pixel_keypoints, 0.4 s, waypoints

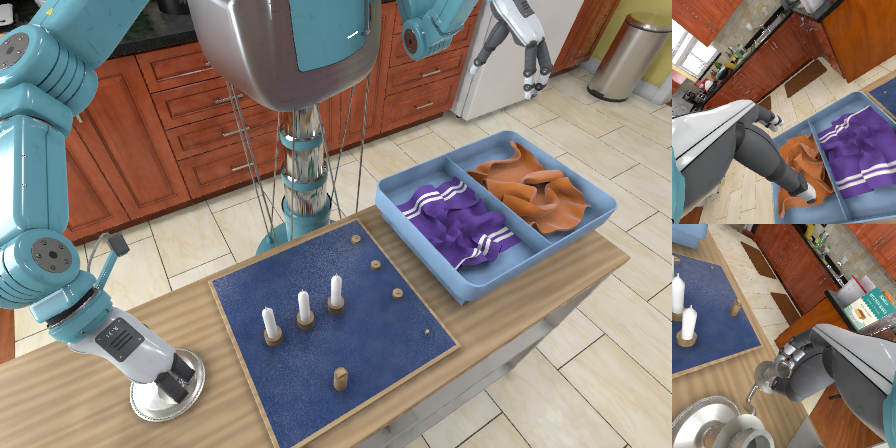R -232 209 512, -3 65 76, 84 42 -34, 19, tips 15 32 123, 25 66 124, 5 66 124. L 311 -270 693, -2 66 75, -69 -55 46, 96, tips 15 12 123, 21 -106 124, 4 -106 125. Base. Camera 713, 2 -66 -75

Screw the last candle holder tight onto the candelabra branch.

R301667501333710502336734500t504533485i497483494m500482493 L690179500 B500500500
